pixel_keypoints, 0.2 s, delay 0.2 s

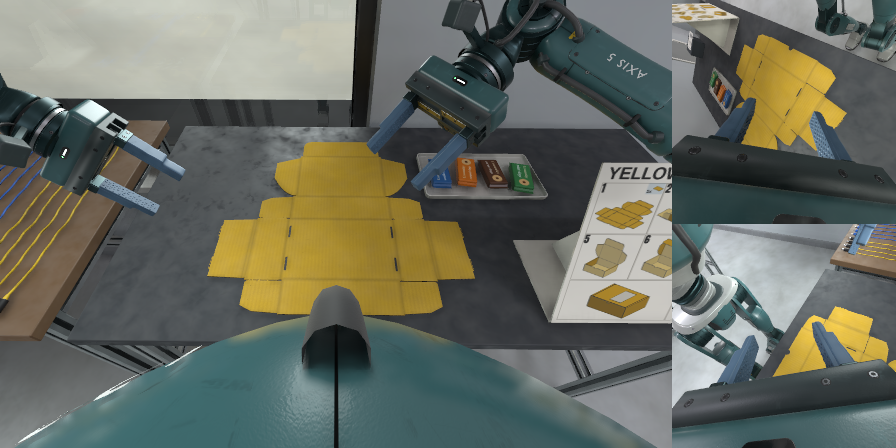R 78 -80 376, -68 72 14, -61 -66 45, 70. L -252 -49 433, 71 48 52, -70 60 40, 70. Base. Head 0 52. Camera 565, 0 -62 -78

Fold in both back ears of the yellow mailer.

R641350622581416501548388586 L293378685361464637383402647 B500500500 E501500
